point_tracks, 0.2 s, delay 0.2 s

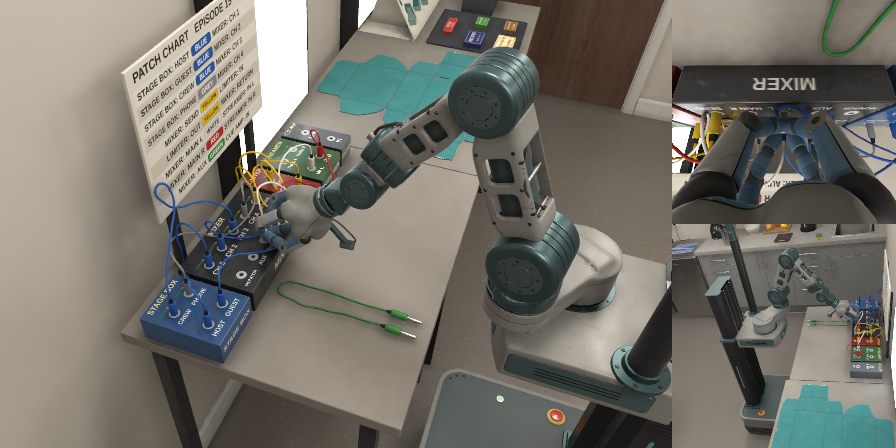R -131 13 1184, -70 31 65, -69 -5 -72, 7, tips 0 -10 157, 9 0 156, 0 16 158, -16 0 158. Base. Camera 1758, 2 -73 -68
0: (309.0, 209.5, 1.107)
1: (273.4, 229.8, 1.194)
2: (262.7, 229.2, 1.175)
3: (0.000, -0.010, 0.157)
4: (0.009, 0.000, 0.156)
5: (0.000, 0.016, 0.158)
6: (-0.016, 0.000, 0.158)
base: (0.000, 0.000, 0.000)

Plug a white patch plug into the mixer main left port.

0: (308.4, 211.9, 1.111)
1: (272.3, 232.5, 1.196)
2: (264.4, 232.2, 1.182)
3: (0.000, -0.006, 0.155)
4: (0.005, 0.000, 0.153)
5: (0.000, 0.007, 0.154)
6: (-0.007, 0.000, 0.153)
